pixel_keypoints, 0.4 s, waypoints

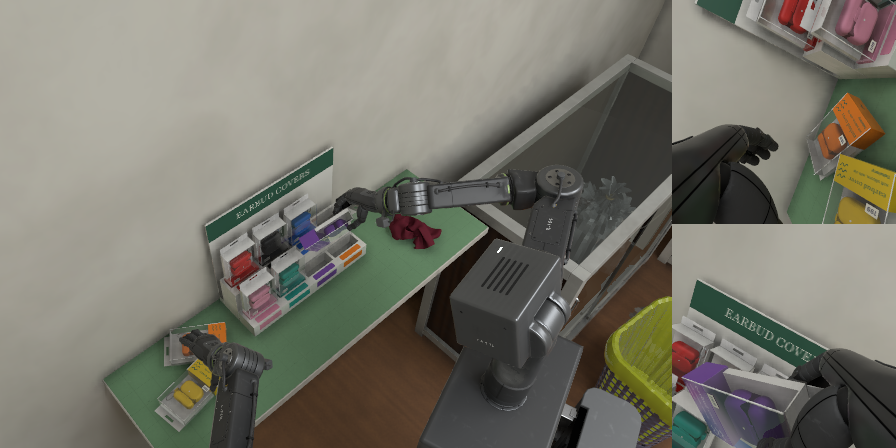R 18 -10 1425, -44 61 66, -68 -71 20, 27, tips 12 17 104, 19 57 106, 4 55 105, -11 52 102, -23 55 92. L -286 302 1319, -42 64 64, 44 77 -47, 81, tips 13 19 99, 17 -98 99, 4 -98 100, -10 -99 97, -24 -96 80. Base. Camera 2207, 3 -65 -76

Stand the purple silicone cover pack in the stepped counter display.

R490488493485552492474541492t503525493i499487496m500492497r500497499l500501500 L423674509392736504392670508t501500500i500500500m500499500r500500500l500500500 B500500500
